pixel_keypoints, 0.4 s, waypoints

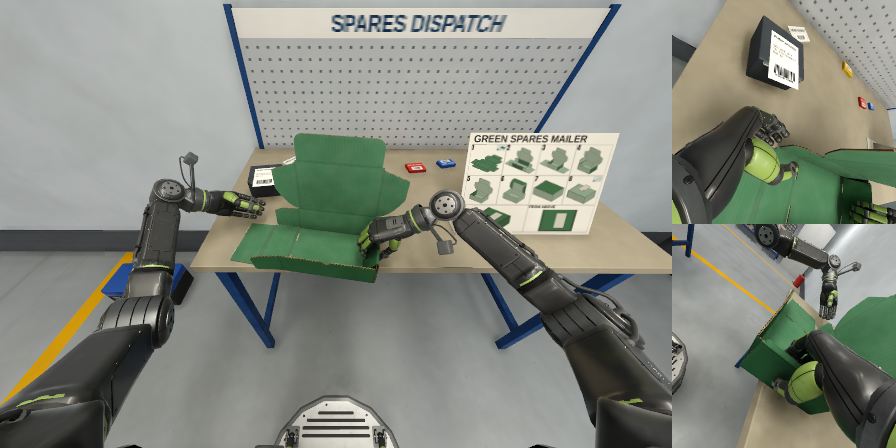R 103 85 606, -19 68 71, -98 -18 -9, 20, tips 18 32 123, 19 68 125, 4 67 124, -12 65 121, -27 68 109. L -234 -54 681, 95 26 18, 13 20 -97, 40, tips 15 -19 124, 21 -74 126, 4 -74 125, -12 -75 122, -28 -76 109. Base. Head 0 45. Camera 532, 0 -71 -71

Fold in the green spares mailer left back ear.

R552502506541547504532545506t497530486i500478492m501489495r501497499l500499500 L399443544435464533439461531t500500501i500499500m500500500r500499500l500500500 B500500500 E500500
